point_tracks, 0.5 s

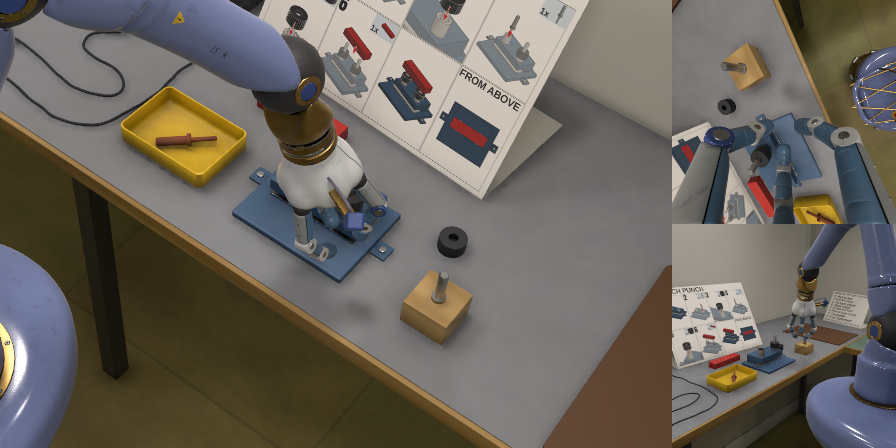R 3 9 1260, 20 60 77, -98 7 20, 28, tips 0 -22 147, 19 11 147, -19 11 147. Base. Camera 1104, 8 -62 -78
0: (315.1, 162.2, 1.168)
1: (359.1, 229.4, 1.256)
2: (317.2, 232.2, 1.265)
3: (0.000, -0.022, 0.147)
4: (0.019, 0.011, 0.147)
5: (-0.019, 0.011, 0.147)
base: (0.000, 0.000, 0.000)

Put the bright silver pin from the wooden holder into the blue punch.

0: (448.5, 179.5, 1.156)
1: (458.5, 252.9, 1.248)
2: (415.3, 247.6, 1.250)
4: (0.019, 0.010, 0.146)
5: (-0.019, 0.010, 0.147)
